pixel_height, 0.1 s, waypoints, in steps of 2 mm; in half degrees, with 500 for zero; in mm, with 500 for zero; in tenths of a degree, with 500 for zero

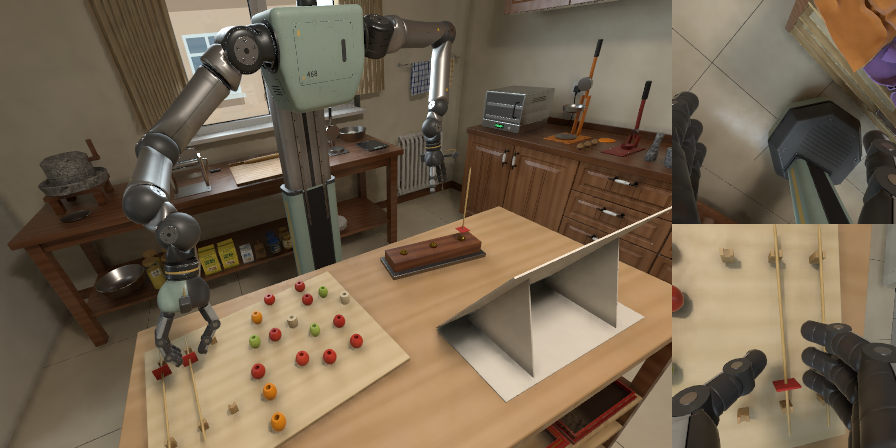R -338 491 404, -4 91 -42, -83 -26 -49, 28, tips 0 -23 145, 23 22 147, 0 22 147, -23 22 147. L 377 546 1215, 11 99 -13, -45 -7 -89, 126, tips 0 76 145, 23 -74 147, 0 -74 147, -23 -74 147. Base. Camera 1431, -5 50 87, 100 9 0

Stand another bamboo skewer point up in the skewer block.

R187350467504501502496t500502500i500498500m500498500r500498500 L435183443 B500500500
